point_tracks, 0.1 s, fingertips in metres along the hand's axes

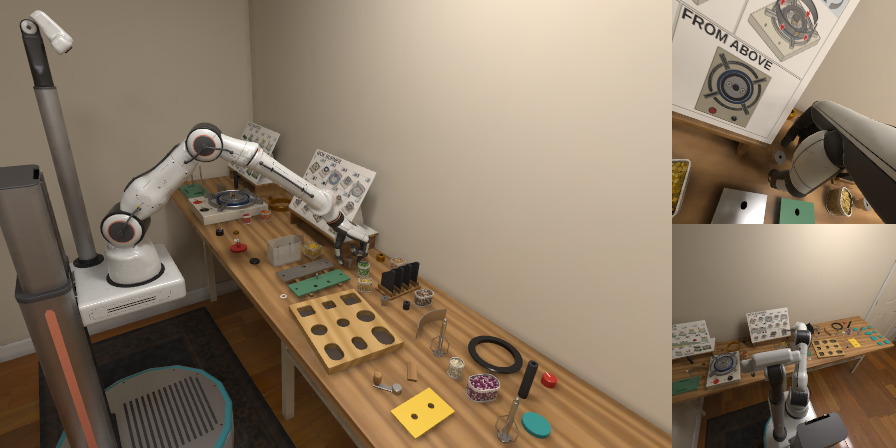R 57 138 1443, -5 91 41, 94 -10 34, 30, tips 21 31 177, 22 103 178, 9 62 105, -14 57 94, -31 56 84. Base. Camera 748, 5 -91 -41
0: (351.9, 230.7, 1.394)
1: (343.7, 259.7, 1.434)
2: (355.7, 258.0, 1.451)
3 thumb: (0.021, 0.031, 0.177)
4 index: (0.022, 0.103, 0.178)
5 middle: (0.009, 0.062, 0.105)
6 ring: (-0.014, 0.057, 0.094)
7 little: (-0.031, 0.056, 0.084)
base: (0.000, 0.000, 0.000)

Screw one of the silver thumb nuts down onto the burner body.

0: (351.8, 231.3, 1.395)
1: (343.6, 260.3, 1.436)
2: (355.6, 258.6, 1.453)
4 index: (0.021, 0.103, 0.178)
5 middle: (0.009, 0.062, 0.104)
6 ring: (-0.014, 0.057, 0.093)
7 little: (-0.030, 0.056, 0.084)
